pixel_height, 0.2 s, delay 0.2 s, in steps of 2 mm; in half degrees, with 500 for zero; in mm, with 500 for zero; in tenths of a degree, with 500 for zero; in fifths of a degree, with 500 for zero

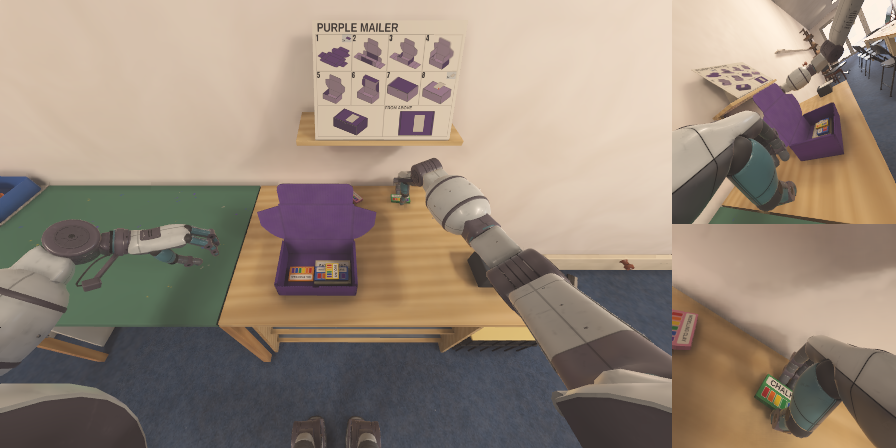R 293 722 769, 0 100 0, 1 0 100, 41, tips 21 25 153, 29 87 154, 6 86 154. L -375 566 358, 34 93 18, -82 38 -44, 35, tips 22 -30 153, 30 -86 154, 6 -86 154. Base. Head 0 50. Camera 1542, 0 77 64, 100 0 0

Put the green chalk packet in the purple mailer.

R401195414500500500484t501514498i500491498m500496499 L204254488500500500501t500500500i500500500m500500500 B500500500
